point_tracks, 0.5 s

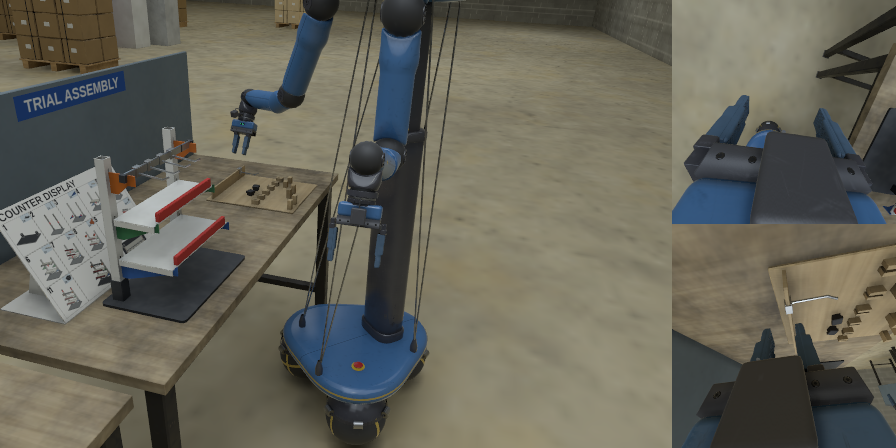R -395 -298 2196, -20 98 -3, 96 19 -19, 32. L 40 76 1195, -12 99 9, -98 -14 12, 94. Base. Camera 1537, 4 -90 -42
0: (244.3, 121.5, 2.200)
1: (232.5, 149.1, 2.201)
2: (244.3, 151.1, 2.191)
10: (360.1, 203.9, 1.184)
11: (328.0, 253.7, 1.202)
12: (378.5, 261.0, 1.188)
base: (0.000, 0.000, 0.000)

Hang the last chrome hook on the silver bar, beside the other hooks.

0: (245.2, 130.6, 2.204)
1: (233.4, 158.0, 2.205)
2: (245.1, 160.1, 2.195)
10: (359.9, 203.9, 1.184)
11: (327.9, 253.7, 1.202)
12: (378.4, 261.0, 1.188)
